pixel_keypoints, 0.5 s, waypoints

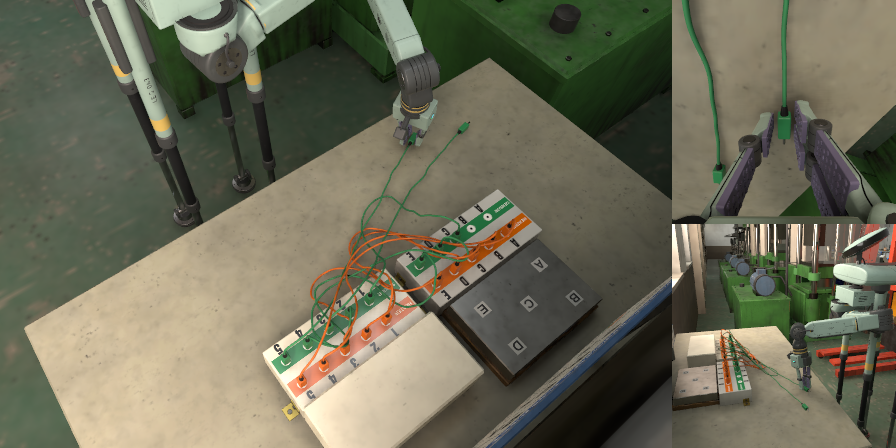R 184 -209 1277, 9 35 93, -87 -42 25, 21. Base. Camera 1009, 1 -52 -86

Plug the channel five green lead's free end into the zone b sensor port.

R576330501583375501567365501
